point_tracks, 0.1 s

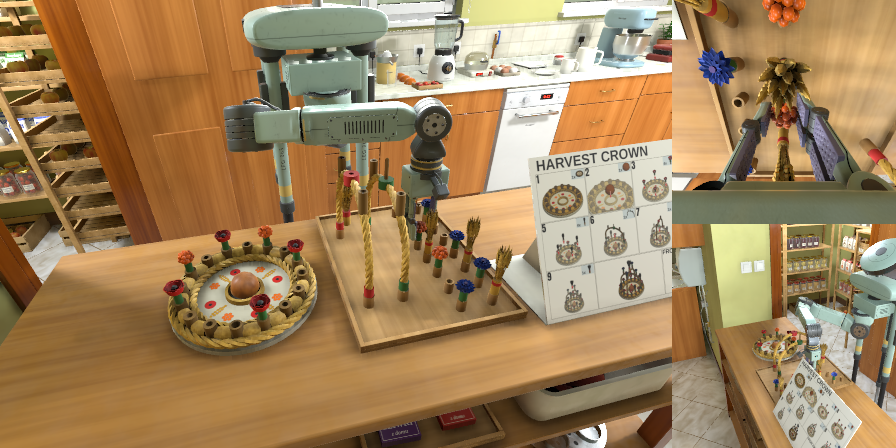R 190 7 818, 4 84 54, -97 15 -17, 30. Base. Camera 522, -4 -84 -54
0: (423.6, 178.3, 0.753)
1: (428.9, 224.5, 0.822)
2: (408.2, 228.0, 0.814)
base: (0.000, 0.000, 0.000)

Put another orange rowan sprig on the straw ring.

0: (423.8, 177.0, 0.751)
1: (428.3, 223.6, 0.820)
2: (409.1, 226.7, 0.812)
